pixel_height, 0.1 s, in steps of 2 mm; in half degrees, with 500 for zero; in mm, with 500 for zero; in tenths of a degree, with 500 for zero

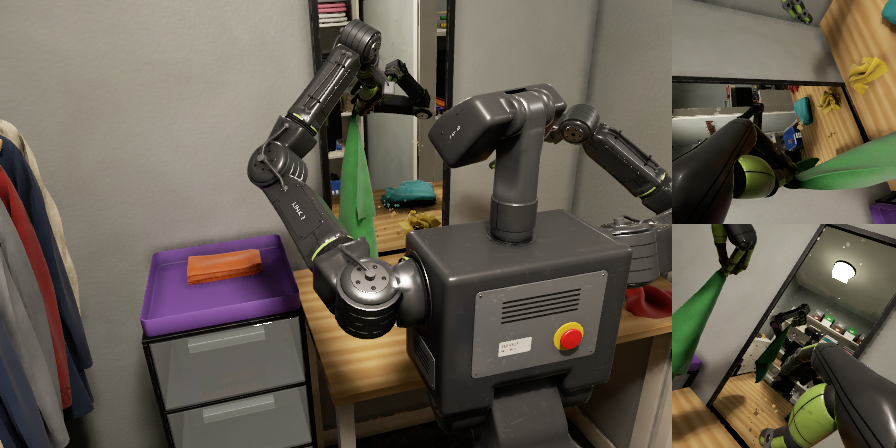R 327 341 1182, -49 76 42, -49 -64 59, 70, tips 15 5 125, 21 89 125, 4 89 125, -13 90 122, -28 91 108. L 41 228 1187, -45 74 50, -76 -3 -64, 0, tips 12 -47 124, 21 -52 126, 1 -50 127, -12 -47 122, -28 -49 110. Base. Camera 1580, -2 40 92, 100 6 0

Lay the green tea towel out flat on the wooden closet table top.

R474158607500508516501t500500500i500500500m500500500r500500500l500499501 L359108676500495500500t508467482i498522490m503512493l500500500 B500500500
